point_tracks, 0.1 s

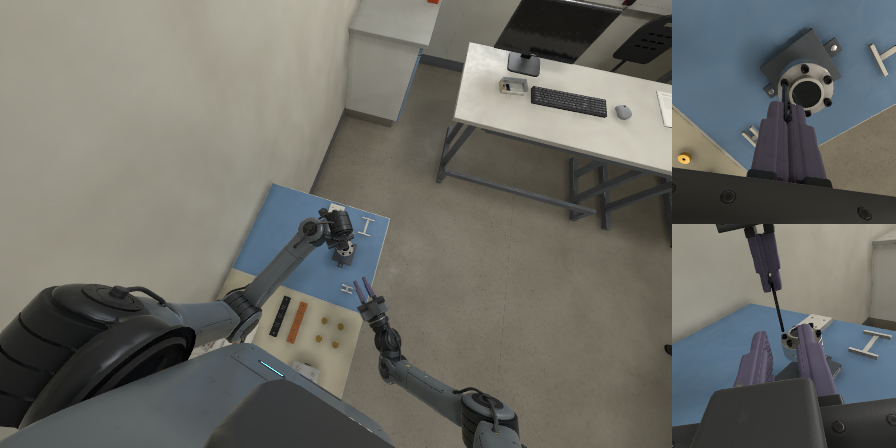R 88 209 808, -41 -86 30, 91 -38 14, 24. L 9 72 842, 0 33 94, 91 -39 14, 4. Base. Camera 1013, 0 -33 -94
0: (374.6, 313.8, 0.772)
1: (353.9, 283.5, 0.805)
2: (364.8, 278.5, 0.811)
10: (337.6, 232.9, 0.729)
11: (340.2, 240.8, 0.844)
12: (334.3, 243.4, 0.841)
base: (0.000, 0.000, 0.000)

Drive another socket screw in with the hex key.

10: (337.3, 232.8, 0.728)
11: (338.7, 240.0, 0.844)
12: (335.4, 244.1, 0.839)
